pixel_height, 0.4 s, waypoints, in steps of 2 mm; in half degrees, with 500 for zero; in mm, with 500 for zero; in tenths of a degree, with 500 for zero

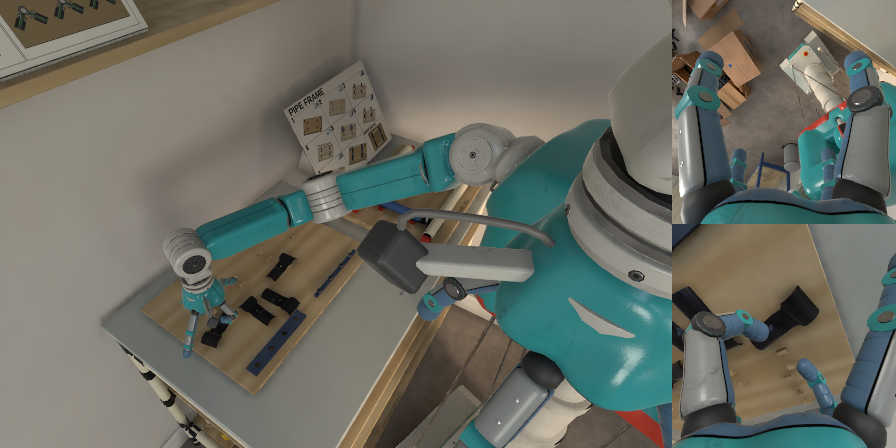R -265 753 479, 0 100 0, -95 0 31, 41, tips 0 -27 111, 96 0 108, 0 27 111, -96 0 108. L 110 225 95, 0 100 0, -63 0 78, 126, tips 0 73 123, 73 0 123, 0 -73 123, -73 0 123. Base. Camera 1616, 0 70 72, 100 0 0

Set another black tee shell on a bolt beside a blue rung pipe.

R218330403500504500501t500500500i500500500m500500500r500500500 L529390696 B500500500
